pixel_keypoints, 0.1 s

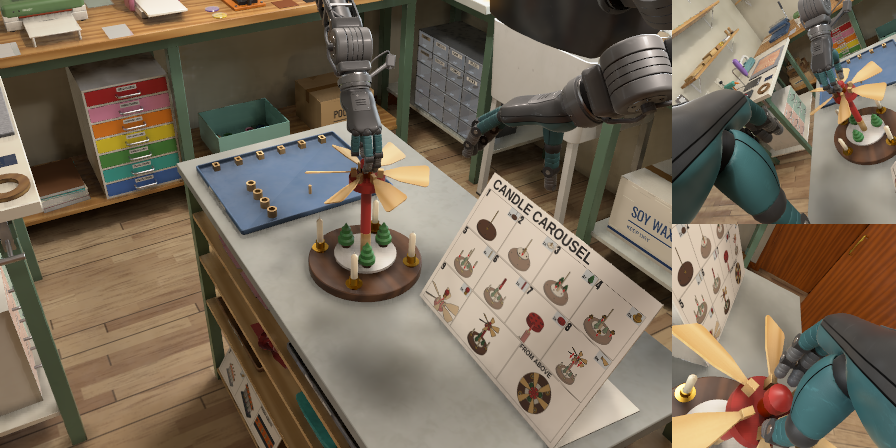R 62 -129 1358, 0 81 59, 18 58 -80, 42, tips 15 18 124, 24 75 125, 6 75 125, -10 40 66. L 253 -87 969, -13 74 66, 77 49 -40, 96, tips 15 12 123, 21 -106 124, 4 -106 125, -13 -107 122. Base. Camera 956, -1 -81 -58

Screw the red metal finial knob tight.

R532320499522391499538414499t500499500i500500500m500500499r500500500 L703299500 B500500500
